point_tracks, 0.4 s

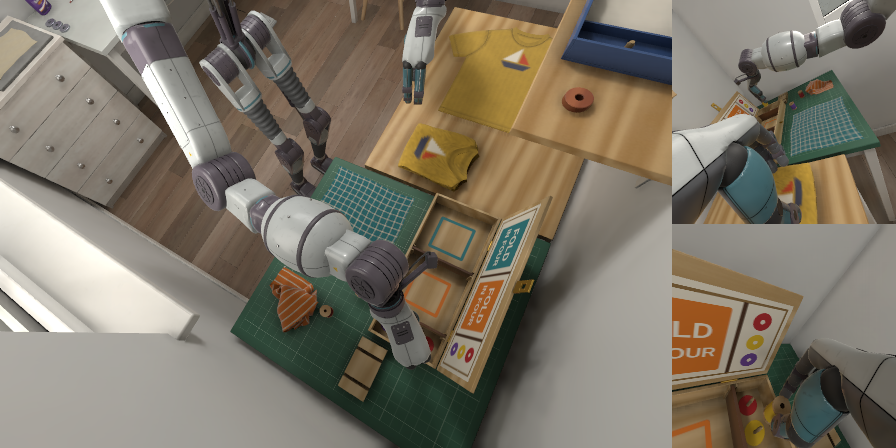R 160 252 691, 18 34 92, 26 89 -38, 11, tips 22 36 153, 24 80 155, 9 55 79. L 196 -352 803, 15 41 90, 17 -91 39, 56, tips 21 -20 153, 30 -96 155, 6 -96 154. Base. Camera 1666, -17 -33 -93
0: (409.9, 337.7, 0.581)
1: (405.6, 330.8, 0.697)
2: (410.5, 345.4, 0.685)
3: (0.022, 0.036, 0.153)
4: (0.024, 0.080, 0.155)
5: (0.009, 0.055, 0.079)
10: (415.7, 40.8, 0.695)
11: (413.3, 73.9, 0.818)
12: (411.0, 95.9, 0.788)
13: (0.021, -0.020, 0.153)
14: (0.030, -0.096, 0.155)
15: (0.006, -0.096, 0.154)
base: (0.000, 0.000, 0.000)

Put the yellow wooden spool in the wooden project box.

0: (408.5, 330.3, 0.603)
1: (405.0, 326.5, 0.718)
2: (408.0, 335.5, 0.711)
3: (0.023, 0.048, 0.150)
4: (0.025, 0.068, 0.152)
10: (415.8, 40.9, 0.695)
11: (413.4, 73.9, 0.818)
12: (411.1, 95.9, 0.789)
14: (0.030, -0.095, 0.155)
15: (0.006, -0.096, 0.155)
